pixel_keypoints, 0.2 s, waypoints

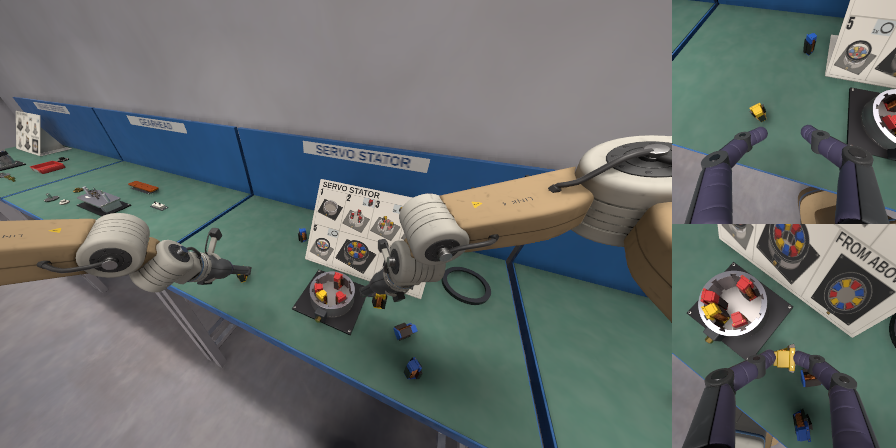R 109 170 557, -7 47 88, 98 -12 14, 17, tips 0 -17 145, 0 17 146. L -270 121 609, 10 21 97, 99 9 -12, 38, tips 0 28 146, 0 -27 146. Base. Head -1 37. Camera 613, 0 -80 -60

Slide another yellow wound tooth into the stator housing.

R555581501537601503545598499t500529483i500457472 L371563503411567502389563503i500499500 B516540462
